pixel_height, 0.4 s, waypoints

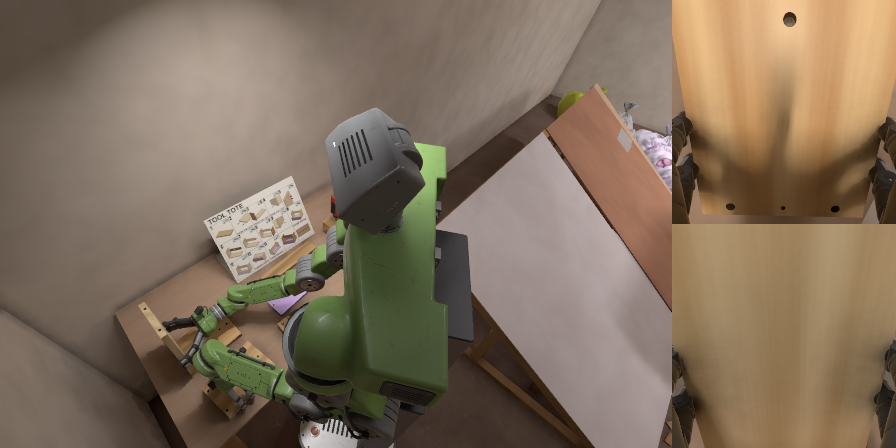R -493 1036 399, -70 3 -71, -71 0 70, 126, tips 17 -76 144, 18 76 144, -18 76 145, -18 -76 145. L -304 1130 311, 0 100 0, 81 0 -59, 126, tips 18 76 145, 18 -74 146, -18 -75 145, -18 76 145. Base. Camera 1158, 3 74 68, 100 -3 0

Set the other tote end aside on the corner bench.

R178345133500488500495t500523506i501467508m501462508r501540508 L235391072500501501493t500473506i500541506m500541506r500453507 B500500500
